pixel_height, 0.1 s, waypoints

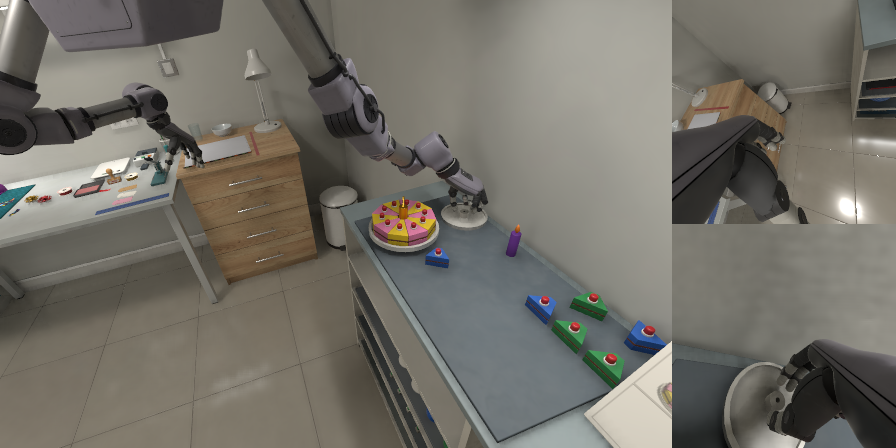R 325 559 802, 0 100 0, 98 0 -21, 34, tips 15 23 124, 23 71 126, 5 72 125, -11 40 66, -27 38 59. L -532 392 937, -19 94 -28, -48 -34 -81, 96, tips 15 12 123, 26 -105 124, 5 -106 125, -16 -106 122, -40 -102 103. Base. Camera 604, -6 58 81, 99 11 0

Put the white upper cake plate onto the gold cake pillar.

R463210033500500500501t500500500i500500500m500500500r500500500l500500500 L183165212501500499500 B500500500
